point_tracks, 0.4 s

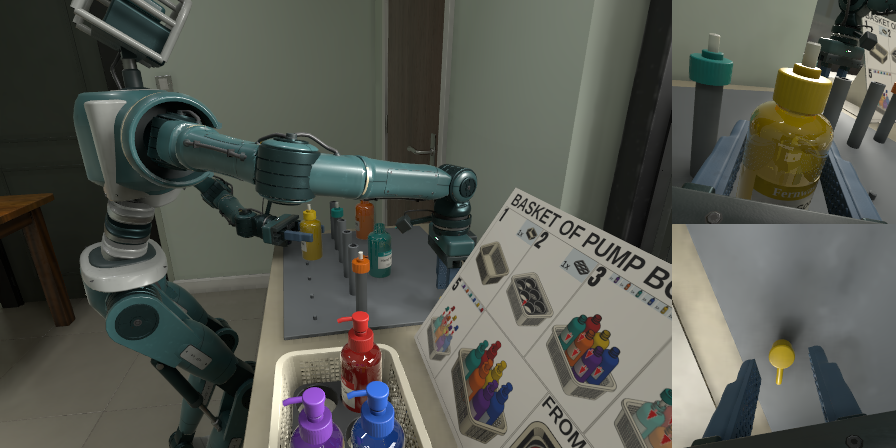R 213 125 736, 4 94 34, -8 -33 94, 40. L -56 23 966, 91 11 -40, -41 33 -85, 53. Base. Camera 1241, -4 -94 -34
0: (449.4, 229.7, 0.695)
1: (451.0, 295.9, 0.707)
2: (440.1, 280.4, 0.764)
10: (273.1, 226.7, 1.015)
11: (306.1, 237.2, 0.935)
12: (319.5, 227.2, 0.998)
base: (0.000, 0.000, 0.000)

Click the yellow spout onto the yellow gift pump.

0: (449.1, 233.6, 0.697)
1: (450.7, 299.6, 0.709)
2: (439.9, 283.9, 0.766)
10: (273.1, 226.8, 1.014)
11: (307.1, 236.6, 0.939)
12: (318.8, 227.9, 0.993)
